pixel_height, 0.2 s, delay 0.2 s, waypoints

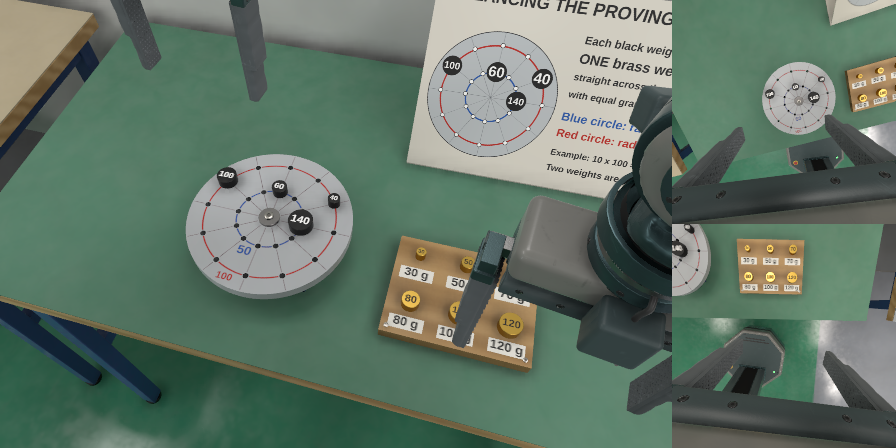R 160 415 137, 0 100 0, 92 0 -39, 128. L -159 395 462, 0 100 0, 92 0 -39, 128. Base. Camera 721, -2 84 54, 100 2 0

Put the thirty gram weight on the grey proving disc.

R547360306 L200069326 B504500487
